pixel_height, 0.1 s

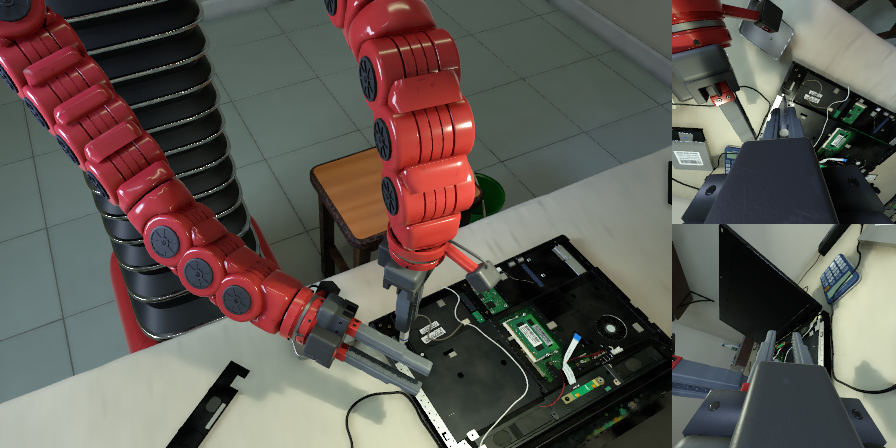R 92 652 327, 88 16 -44, -31 91 -29, 24. L 86 641 402, 0 100 -1, 54 1 84, 10. Camera 763, -1 75 66, 100 1 0

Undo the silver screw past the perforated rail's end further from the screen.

L406316122500498500490
